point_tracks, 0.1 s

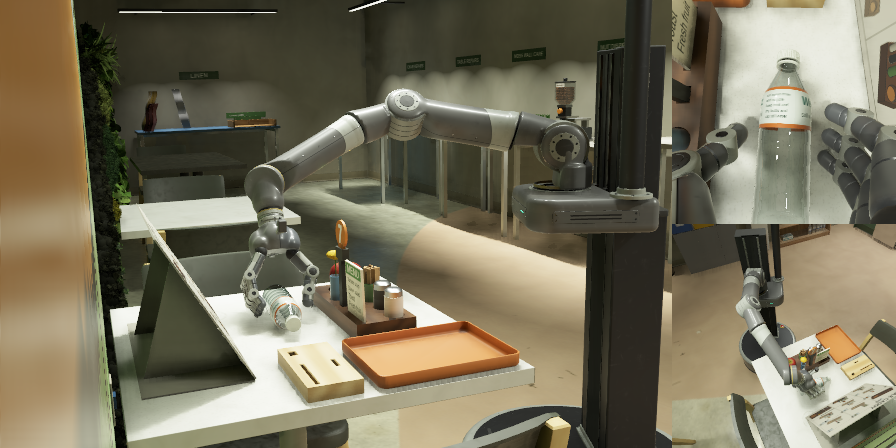R -113 164 1531, 17 92 -35, -96 8 -26, 83, tips 0 -53 176, 30 53 178, 0 53 178, -30 53 178. Base. Camera 1214, -3 -98 -18
0: (274.3, 247.3, 1.572)
1: (305.6, 296.9, 1.544)
2: (258.5, 302.1, 1.518)
3: (0.000, -0.053, 0.176)
4: (0.030, 0.053, 0.178)
5: (0.000, 0.053, 0.178)
6: (-0.030, 0.053, 0.178)
base: (0.000, 0.000, 0.000)

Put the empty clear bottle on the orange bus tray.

0: (275.4, 251.5, 1.568)
1: (306.7, 301.4, 1.539)
2: (259.3, 306.7, 1.513)
3: (0.000, -0.055, 0.176)
4: (0.030, 0.053, 0.179)
6: (-0.030, 0.053, 0.179)
